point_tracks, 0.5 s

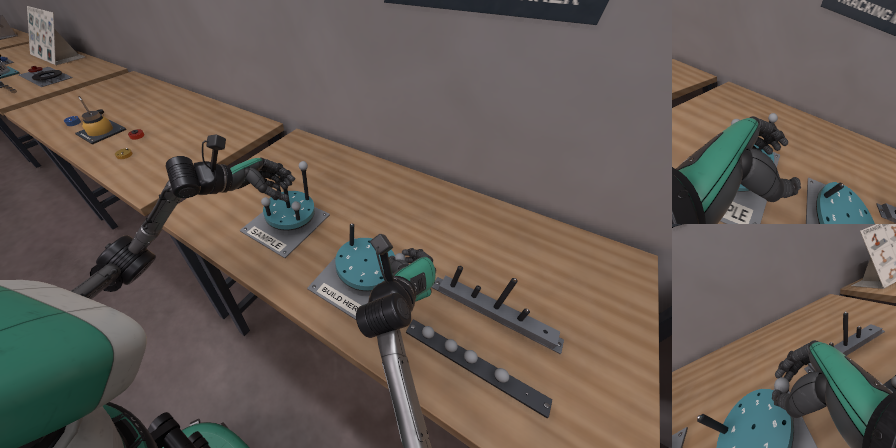R 137 73 654, -16 -15 98, 98 -17 14, 17, tips 15 31 124, 24 61 125, 6 65 125, -10 43 56, -22 42 51. L -118 -86 724, 82 44 35, -8 71 -70, 52, tips 15 -14 125, 21 -80 126, 4 -81 125, -12 -81 122, -27 -83 109. Base. Camera 652, -3 -70 -71
0: (424.5, 275.1, 0.537)
1: (391.0, 259.0, 0.651)
2: (407.5, 255.7, 0.656)
3: (0.015, 0.031, 0.124)
4: (0.024, 0.061, 0.125)
5: (0.006, 0.065, 0.125)
6: (-0.010, 0.043, 0.056)
7: (-0.022, 0.042, 0.051)
10: (237.5, 160.5, 0.682)
11: (282.0, 196.3, 0.699)
12: (287.8, 177.4, 0.749)
13: (0.015, -0.014, 0.125)
14: (0.021, -0.080, 0.126)
15: (0.004, -0.081, 0.125)
16: (-0.012, -0.081, 0.122)
17: (-0.027, -0.083, 0.109)
base: (0.000, 0.000, 0.000)

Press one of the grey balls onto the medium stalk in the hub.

0: (371.8, 229.3, 0.586)
1: (352.6, 221.2, 0.701)
2: (362.2, 219.6, 0.704)
3: (0.015, 0.039, 0.122)
4: (0.024, 0.059, 0.124)
5: (0.006, 0.060, 0.123)
7: (-0.021, 0.042, 0.051)
10: (237.5, 160.5, 0.682)
11: (281.9, 196.3, 0.699)
12: (287.8, 177.4, 0.750)
13: (0.015, -0.013, 0.125)
15: (0.004, -0.080, 0.126)
